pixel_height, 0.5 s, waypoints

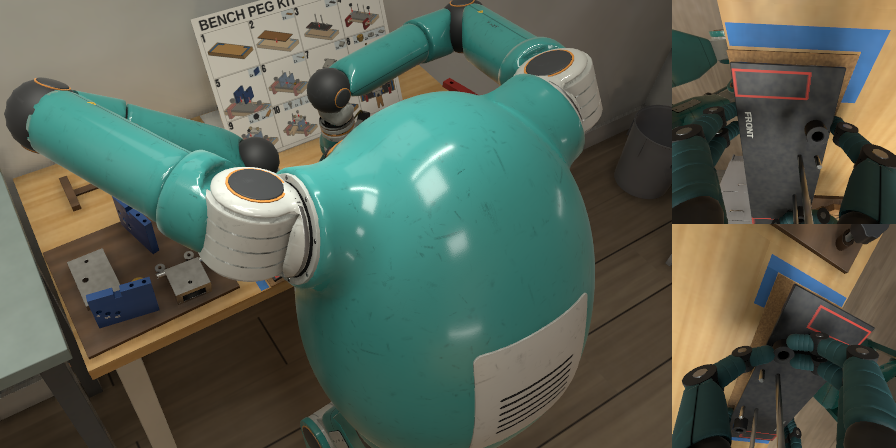R 59 871 847, 22 98 1, 84 -18 -51, 12, tips 0 -18 130, 12 11 131, -12 13 132. L -58 910 739, 19 98 9, -51 1 86, 95, tips 0 57 145, 12 -55 146, -12 -55 146. Base. Camera 934, 2 75 66, 100 -3 0

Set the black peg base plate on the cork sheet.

R352186067500500500488t500517489i500486491m500482485 L288244024500499500527t500516500i500483500m500483500
